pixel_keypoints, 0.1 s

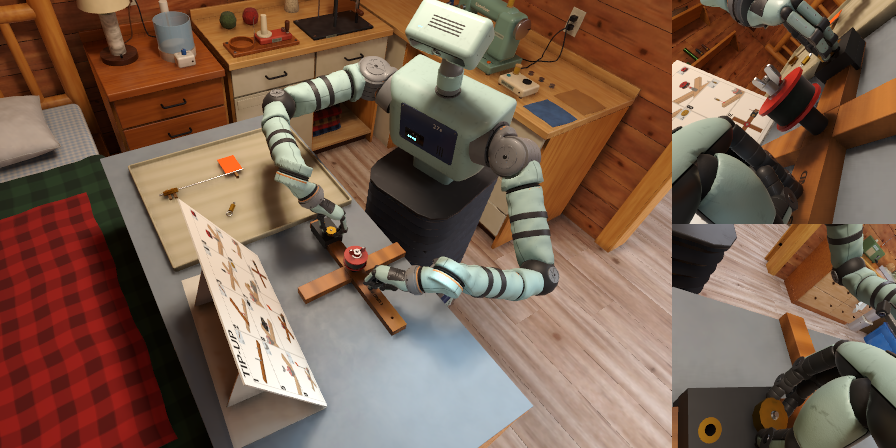R -13 17 1153, -7 67 74, 97 23 -12, 18, tips 11 24 104, 20 55 105, 5 53 105. L 88 154 1070, -39 54 74, 87 48 11, 0, tips 18 -37 67, 14 -43 105, 5 -36 63. Base. Camera 913, 7 -67 -74

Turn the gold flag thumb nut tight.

R496460501490506502497513500t504522492i498491497m500490496 L558563508538602508531596508t500500500i499496501m500500500 B500500500
